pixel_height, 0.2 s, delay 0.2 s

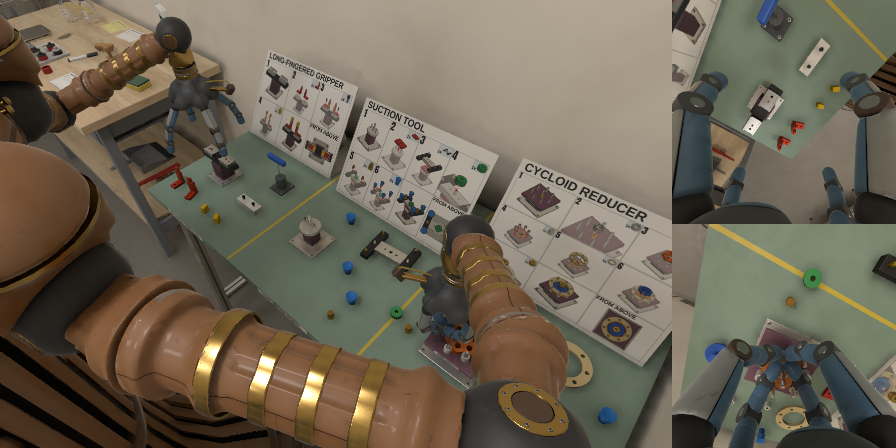R 188 812 448, 0 100 0, 89 0 45, 11, tips 0 -17 177, 15 0 176, 0 13 176, -15 0 177. L -416 686 1018, 0 100 0, 59 0 -81, 195, tips 0 110 179, 110 0 179, 0 -110 179, -110 0 179. Base. Camera 900, -4 73 68, 100 6 0

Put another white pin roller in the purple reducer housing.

R443326077500500500489t500506496i491500495m500492495r509500495 L206132214 B500500500
